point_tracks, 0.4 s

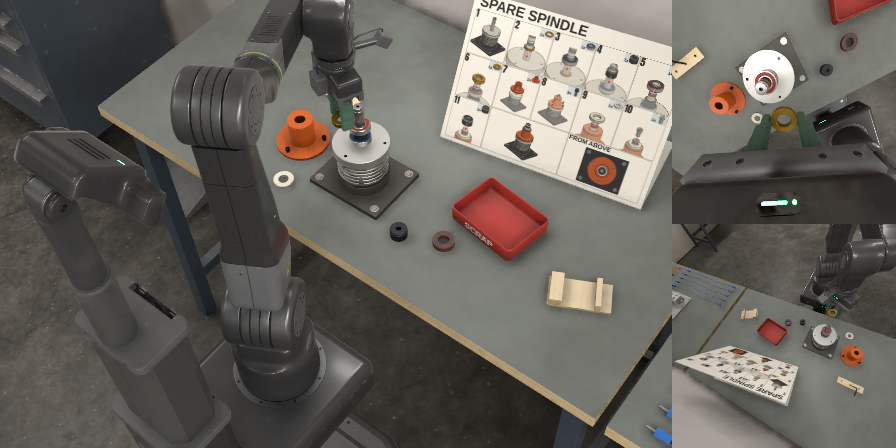R 10 -193 1587, 8 62 78, 41 69 -59, 37. Base. Camera 1349, -9 -62 -78
0: (334.9, 62.9, 1.493)
1: (334.0, 104.5, 1.603)
2: (347.4, 124.3, 1.570)
base: (0.000, 0.000, 0.000)

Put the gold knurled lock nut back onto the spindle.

0: (350.1, 41.1, 1.511)
1: (343.7, 89.3, 1.613)
2: (366.4, 97.5, 1.595)
